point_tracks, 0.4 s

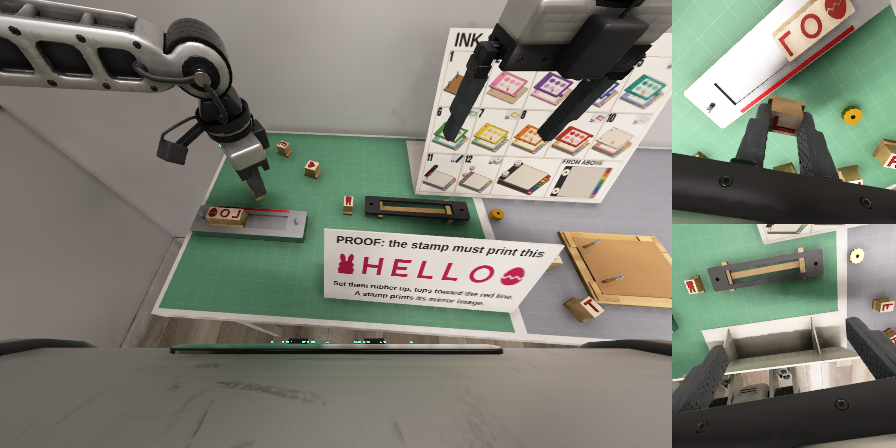R 202 -117 273, 0 52 86, 100 0 0, 110. L -154 -77 431, 0 51 86, -57 -70 42, 25. Base. Head 0 59. Camera 419, 0 -52 -86
0: (600.8, -11.7, 0.171)
1: (447.5, 127.1, 0.273)
2: (554.0, 127.3, 0.273)
10: (230.0, 128.6, 0.328)
11: (250.0, 176.0, 0.441)
12: (259.9, 190.8, 0.422)
base: (0.000, 0.000, 0.000)
head: (0.001, 1.029)

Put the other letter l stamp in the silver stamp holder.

0: (600.7, -11.5, 0.171)
1: (447.5, 127.2, 0.274)
2: (554.0, 127.4, 0.273)
10: (224.9, 133.2, 0.320)
11: (249.8, 180.3, 0.432)
12: (252.9, 196.0, 0.413)
